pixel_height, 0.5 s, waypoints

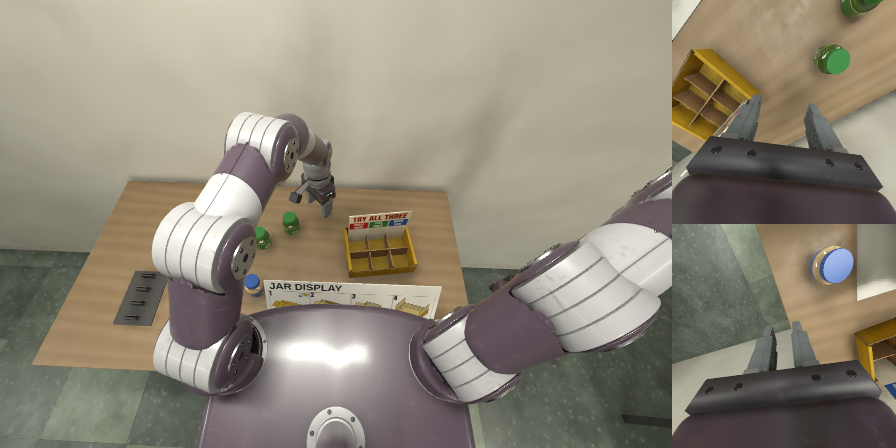R 417 749 187, 0 100 0, -98 0 18, 24. L -52 718 484, -2 100 -2, -65 1 76, 62. Base. Camera 909, 0 86 51, 100 0 0

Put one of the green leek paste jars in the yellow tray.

R494306160500500500500 L288208136490440507500 B500500500
